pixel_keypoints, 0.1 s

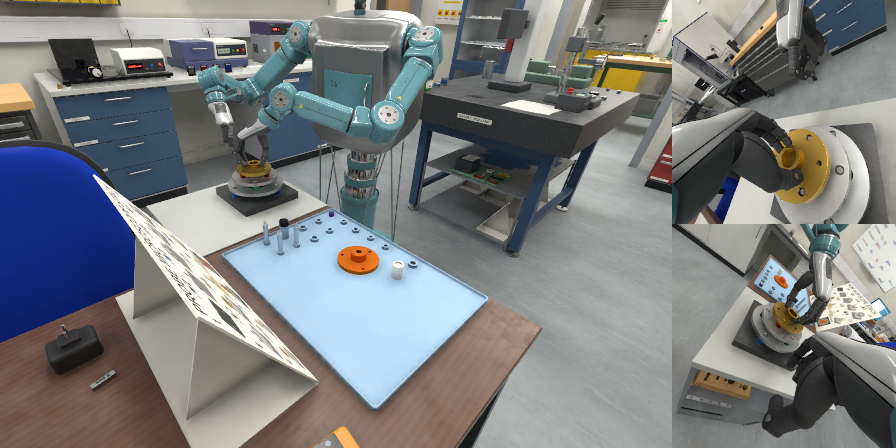R -366 -272 1160, -2 85 53, 39 50 -78, 30, tips 16 16 107, 16 78 108, 6 44 74. L -248 -188 1025, -3 85 52, 100 7 -6, 36, tips 15 -23 125, 24 -74 125, 6 -74 125. Base. Camera 514, 3 -85 -53

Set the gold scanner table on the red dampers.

R388327500392376503394385496t500500500i500500500m500500500 L414347500430407499406405501t500512500i500491500m500491500
